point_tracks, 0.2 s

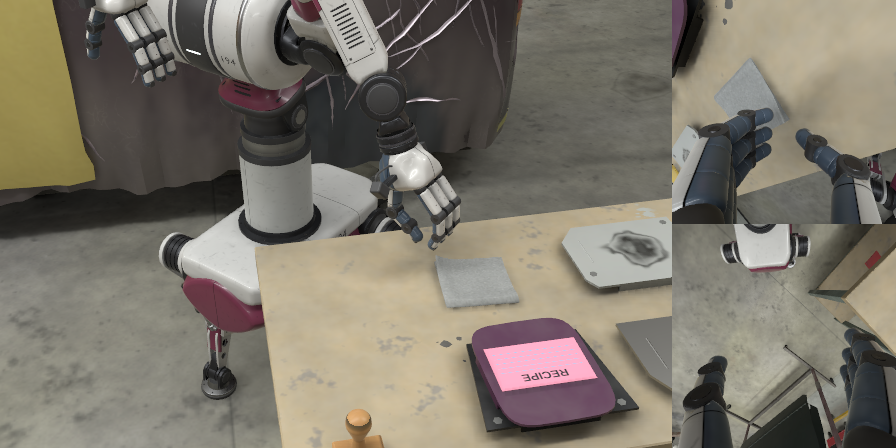R -326 -254 1235, 2 81 58, 81 32 -48, 126, tips 0 -75 145, 23 74 147, 0 74 147, -23 74 147. L 144 13 1250, 32 88 36, -75 0 67, 26, tips 0 22 145, 23 -21 147, 0 -21 147, -23 -21 147. Camera 800, -2 -81 -58
0: (110.1, -17.5, 1.166)
1: (92.9, 48.9, 1.270)
2: (157.8, 70.0, 1.200)
3: (0.000, -0.075, 0.145)
4: (0.023, 0.074, 0.147)
5: (0.000, 0.074, 0.147)
6: (-0.023, 0.074, 0.147)
10: (404.4, 162.0, 1.207)
11: (414.8, 231.2, 1.265)
12: (438.7, 231.3, 1.235)
13: (0.000, 0.022, 0.145)
14: (0.023, -0.021, 0.147)
15: (0.000, -0.021, 0.147)
16: (-0.023, -0.021, 0.147)

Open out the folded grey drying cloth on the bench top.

0: (110.3, -17.2, 1.165)
1: (93.0, 49.0, 1.270)
2: (157.9, 70.3, 1.200)
10: (406.2, 170.9, 1.215)
11: (416.3, 239.3, 1.273)
12: (440.3, 239.6, 1.242)
13: (0.000, 0.023, 0.145)
